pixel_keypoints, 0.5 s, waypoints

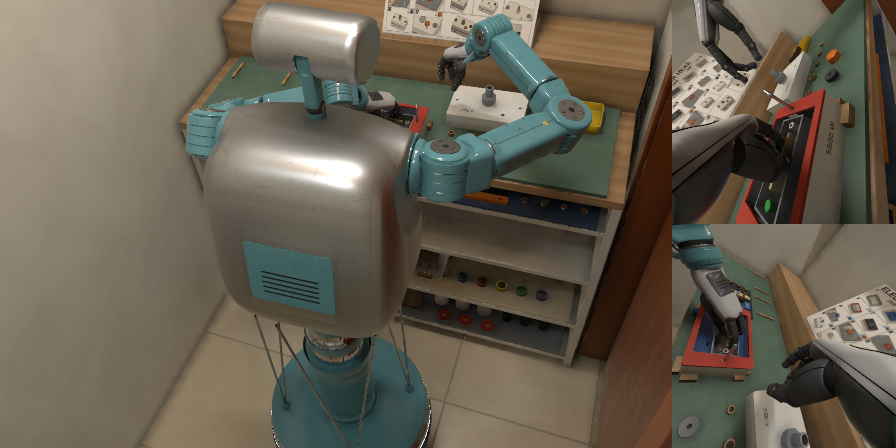R 303 -354 1638, 10 66 74, -48 -62 62, 22, tips 23 42 124, 21 97 125, 4 61 125. L 129 -272 1741, 14 45 88, -85 51 -12, 2, tips 19 -57 117, 22 -83 126, 2 -65 126. Base. Camera 1984, -10 -66 -74

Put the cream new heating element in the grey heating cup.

R619229500622296502614286499t500500499i500500500m501500500 L543304496542349496551341497t500502501i500501500m500501501
